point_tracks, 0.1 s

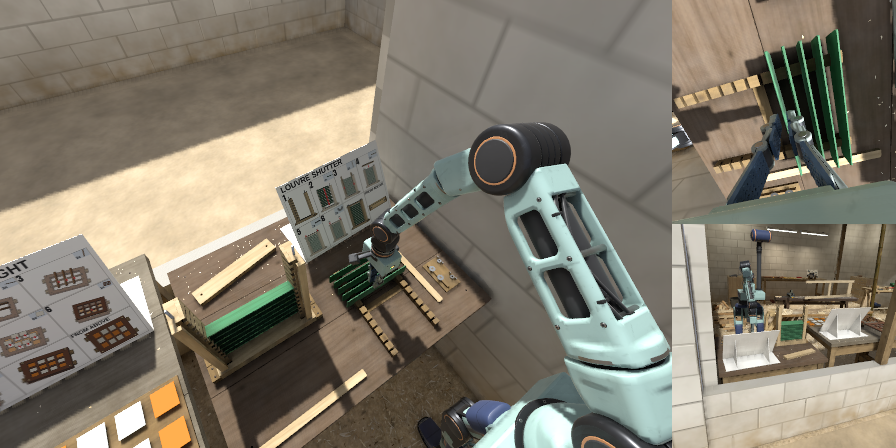R 122 176 942, -2 61 79, -55 -67 51, 12. Base. Camera 948, 1 -61 -79
0: (378.6, 259.3, 0.847)
1: (376.8, 282.8, 0.934)
2: (370.6, 275.1, 0.950)
base: (0.000, 0.000, 0.000)

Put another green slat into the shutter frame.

0: (378.6, 260.1, 0.850)
1: (376.7, 283.5, 0.937)
2: (370.6, 275.8, 0.953)
